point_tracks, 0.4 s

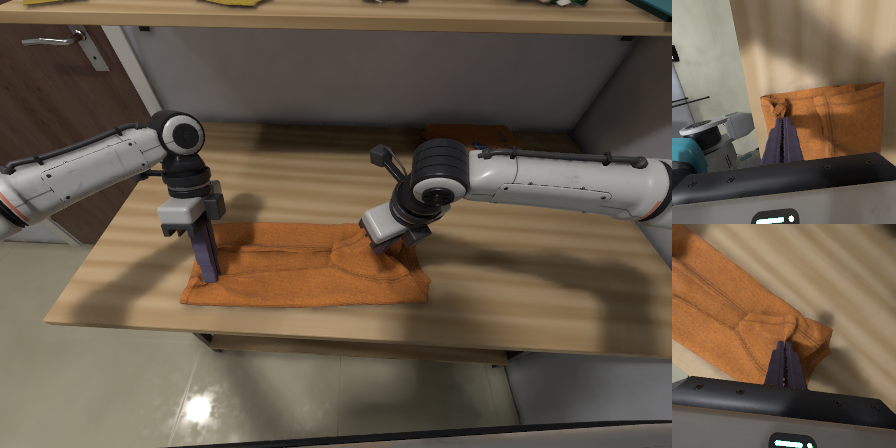R 87 44 567, -13 40 91, 89 -36 28, 3. L -236 94 544, 0 89 47, 1 -47 89, 3. Base. Head -3 52. Camera 1295, 0 -62 -78
0: (398.9, 220.4, 0.458)
1: (374.0, 247.3, 0.564)
2: (383.8, 242.9, 0.570)
10: (196.7, 216.0, 0.488)
11: (213.1, 269.1, 0.554)
12: (208.4, 276.5, 0.534)
base: (0.000, 0.000, 0.000)
head: (-0.052, 0.901)

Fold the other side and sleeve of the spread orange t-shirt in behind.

0: (402.4, 211.7, 0.472)
1: (370.7, 248.7, 0.563)
2: (387.2, 242.5, 0.578)
10: (196.4, 217.4, 0.486)
11: (215.0, 266.6, 0.562)
12: (206.8, 280.0, 0.527)
